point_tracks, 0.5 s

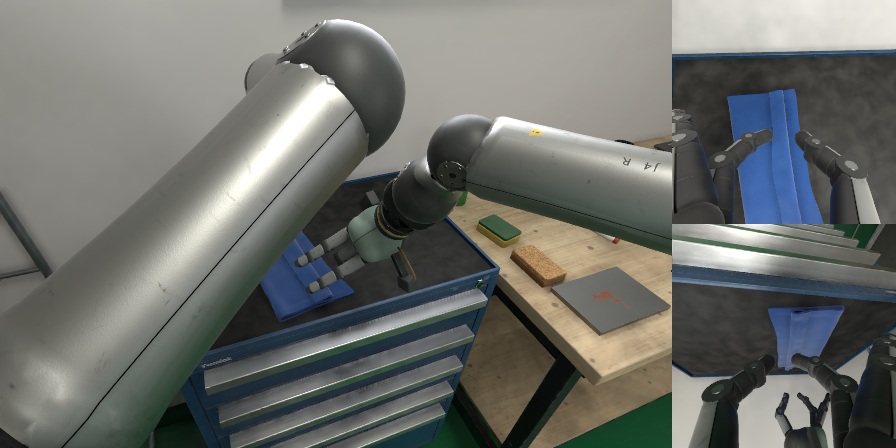R 34 55 634, -31 40 86, -85 30 -44, 18, tips 0 -19 144, 23 99 132, 0 16 146, -23 98 133. L -115 -74 805, -13 44 89, 97 -13 21, 25, tips 0 22 145, 23 -101 131, 0 -20 146, -23 -103 129. Camera 1531, 0 -79 -61
0: (383.8, 227.7, 0.531)
1: (363.3, 251.3, 0.642)
2: (345.4, 258.6, 0.626)
3: (0.000, -0.019, 0.144)
4: (0.023, 0.099, 0.132)
5: (0.000, 0.016, 0.146)
6: (-0.023, 0.098, 0.133)
10: (282.6, 155.8, 0.699)
11: (292.6, 187.9, 0.810)
12: (272.3, 190.1, 0.800)
13: (0.000, 0.022, 0.145)
14: (0.023, -0.101, 0.131)
15: (0.000, -0.020, 0.146)
16: (-0.023, -0.103, 0.129)

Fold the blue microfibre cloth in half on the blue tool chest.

0: (331.2, 244.4, 0.561)
1: (322.7, 267.9, 0.671)
2: (308.5, 272.9, 0.660)
3: (0.000, -0.014, 0.143)
4: (0.023, 0.101, 0.131)
5: (0.000, 0.008, 0.144)
6: (-0.023, 0.102, 0.130)
10: (262.7, 163.4, 0.747)
11: (274.8, 200.0, 0.848)
12: (255.7, 203.6, 0.836)
14: (0.023, -0.103, 0.129)
15: (0.000, -0.021, 0.147)
